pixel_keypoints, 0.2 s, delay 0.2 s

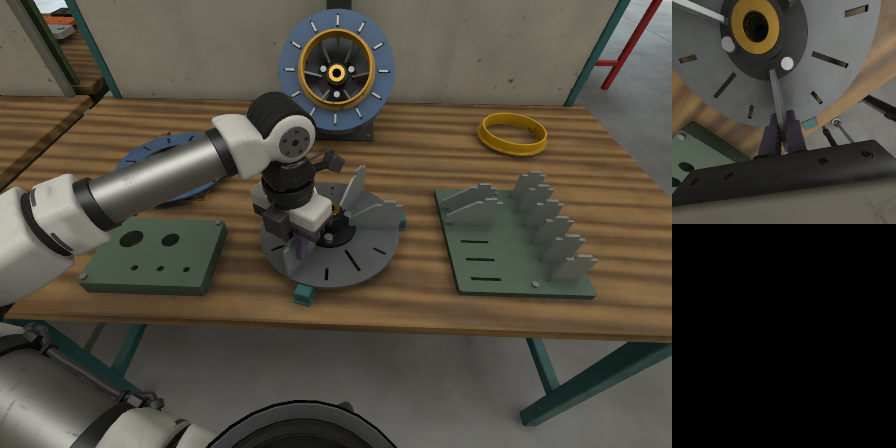R -64 41 548, 0 68 73, 85 39 -36, 9. Base. Camera 501, 0 -68 -73

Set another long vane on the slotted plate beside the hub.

R453456501452529504469543498
